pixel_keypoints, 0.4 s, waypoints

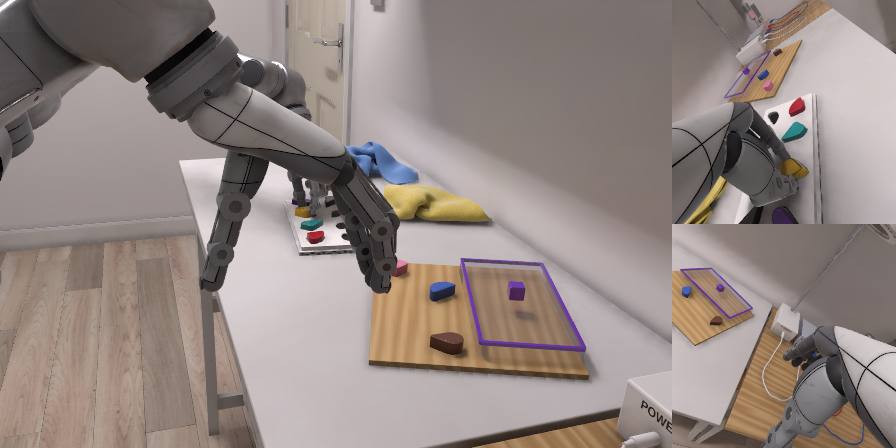R -33 33 493, -3 93 37, 99 -3 14, 104, tips 9 -10 133, 25 112 135, 7 113 135, -11 113 131. L -51 -32 1178, 0 94 33, -60 -27 76, 9, tips 16 -33 134, 18 -67 135, 7 -48 68, -11 -46 60. Base. Camera 1235, 2 -93 -37

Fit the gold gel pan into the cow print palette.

R457331501i500500500r500500500 L470379501466472503477479499t500501500i500499500m500500500r500500500 B500500500
